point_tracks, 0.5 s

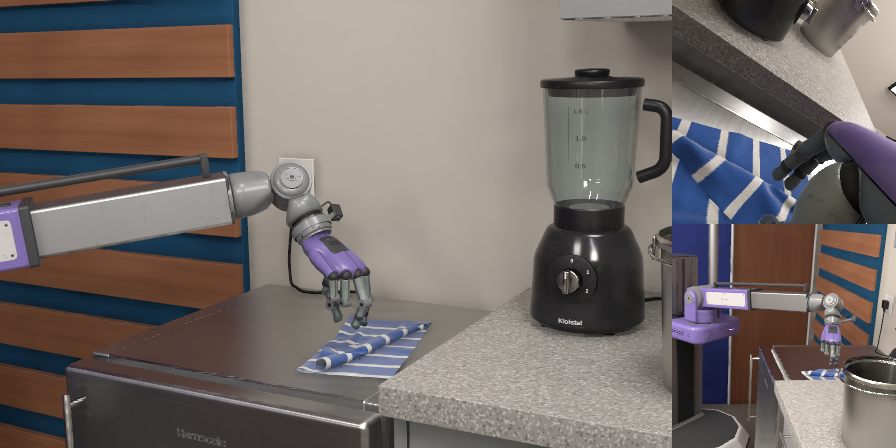R 20 146 1556, 3 98 18, 70 11 -71, 32, tips 15 24 122, 24 71 123, 6 71 123, -9 31 78, -19 32 70. Camera 1332, -2 -98 -18
0: (345.5, 241.1, 1.535)
1: (335.9, 312.5, 1.574)
2: (359.2, 318.2, 1.538)
3: (0.015, 0.024, 0.122)
4: (0.024, 0.071, 0.123)
5: (0.006, 0.071, 0.123)
6: (-0.009, 0.031, 0.078)
7: (-0.019, 0.032, 0.070)

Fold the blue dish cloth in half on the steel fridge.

0: (340.6, 242.4, 1.521)
1: (331.4, 316.0, 1.553)
2: (356.4, 318.7, 1.531)
3: (0.015, 0.027, 0.122)
4: (0.024, 0.069, 0.123)
5: (0.006, 0.068, 0.123)
6: (-0.009, 0.031, 0.077)
7: (-0.018, 0.032, 0.071)
